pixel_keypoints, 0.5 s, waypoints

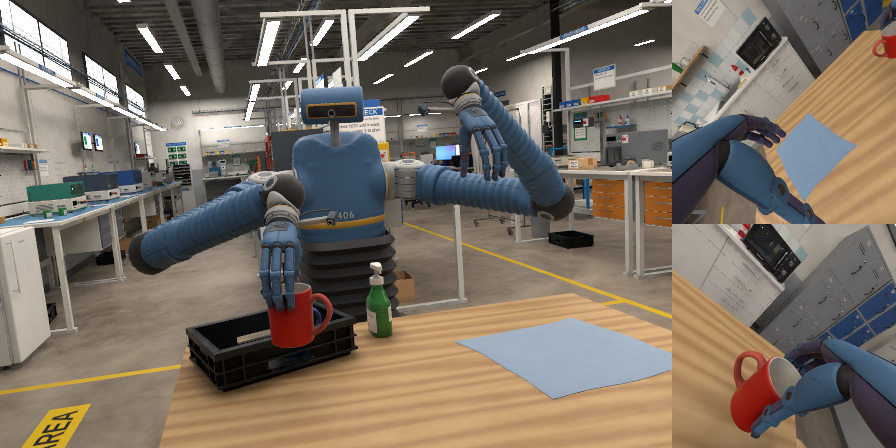R -82 138 942, 7 99 -13, -7 -12 -99, 79, tips 14 -4 145, 24 91 143, 5 90 143, -11 84 137. L 316 -113 1198, 8 99 13, -19 -11 98, 116, tips 15 27 139, 23 -111 142, 6 -111 142, -11 -111 137. Camera 413, -8 -99 -13

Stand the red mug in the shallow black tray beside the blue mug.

R411491589419583578411581604t503535503i498473496m500484497r500495499 L636344500
